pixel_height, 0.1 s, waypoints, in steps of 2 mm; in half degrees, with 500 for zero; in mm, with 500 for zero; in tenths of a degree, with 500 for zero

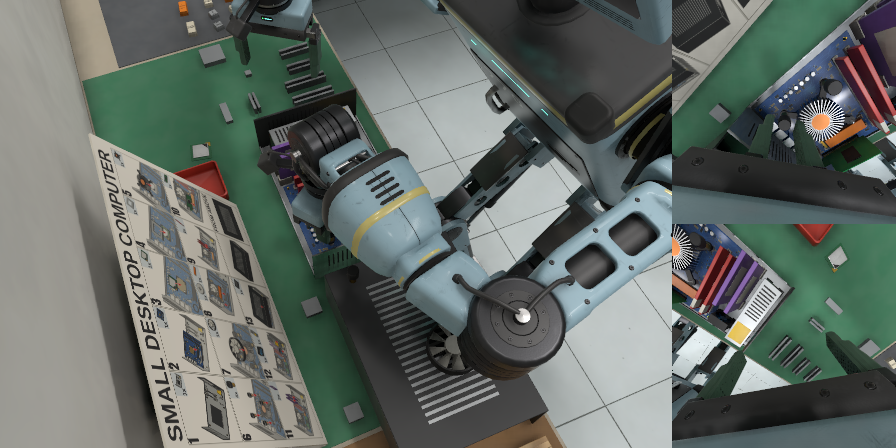R -108 685 721, 0 100 0, -96 0 26, 110. L -27 774 459, 0 100 0, 52 0 85, 28. Base. Camera 1641, -2 86 51, 100 2 0

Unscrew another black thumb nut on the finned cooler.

R278061478500499500500 L329229428500499500500 B500500500
